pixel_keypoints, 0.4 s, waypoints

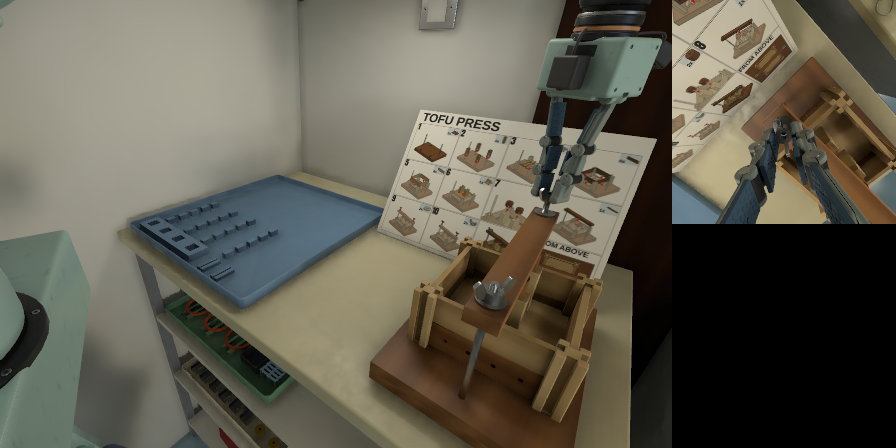R 308 -55 472, -2 89 46, 36 44 -83, 17. Base. Camera 382, 2 -89 -46

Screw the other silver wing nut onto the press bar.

R742318509703444502722456514 B500500500
